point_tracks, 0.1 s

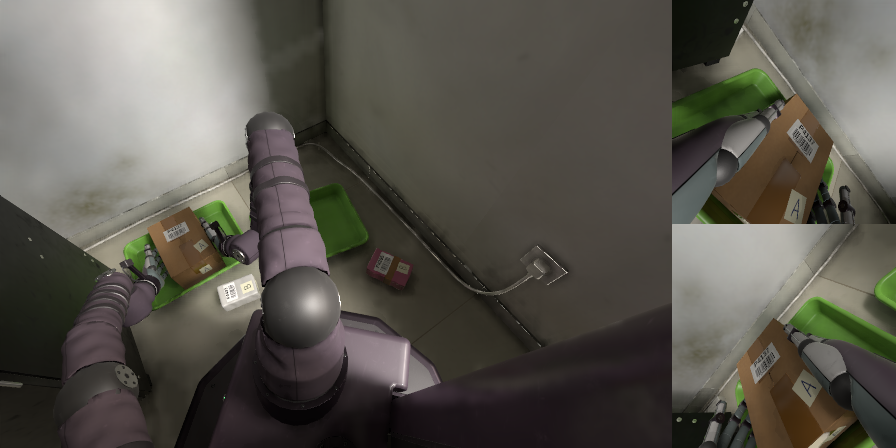R -462 77 1000, -93 34 12, -6 -47 88, 29, tips 61 119 83, 28 157 112, 5 169 119, -17 158 114, -41 136 96. L -480 78 994, 50 -54 68, 78 -6 -62, 30, tips 61 -118 83, 29 -157 112, 4 -168 119, -18 -159 113, -42 -136 97. Camera 1035, 0 -52 -86
0: (221.1, 235.0, 0.986)
1: (184.0, 252.1, 0.978)
2: (189.5, 243.6, 1.021)
3: (0.061, 0.119, 0.083)
4: (0.028, 0.157, 0.112)
5: (0.005, 0.169, 0.119)
6: (-0.017, 0.158, 0.114)
7: (-0.041, 0.136, 0.096)
10: (145.3, 272.9, 0.912)
11: (184.2, 248.0, 0.978)
12: (176.5, 248.1, 1.009)
13: (0.061, -0.118, 0.083)
14: (0.029, -0.157, 0.112)
15: (0.004, -0.168, 0.119)
16: (-0.018, -0.159, 0.113)
17: (-0.042, -0.136, 0.097)

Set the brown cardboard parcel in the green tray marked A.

0: (224.0, 232.2, 0.992)
1: (187.2, 248.4, 0.986)
2: (191.7, 241.4, 1.023)
3: (0.061, 0.119, 0.082)
4: (0.026, 0.154, 0.116)
5: (0.006, 0.158, 0.130)
6: (-0.018, 0.153, 0.119)
10: (141.0, 274.8, 0.911)
11: (179.7, 249.6, 0.978)
12: (173.3, 249.5, 1.005)
13: (0.061, -0.118, 0.084)
14: (0.027, -0.153, 0.116)
15: (0.005, -0.159, 0.128)
16: (-0.018, -0.155, 0.117)
17: (-0.042, -0.137, 0.095)
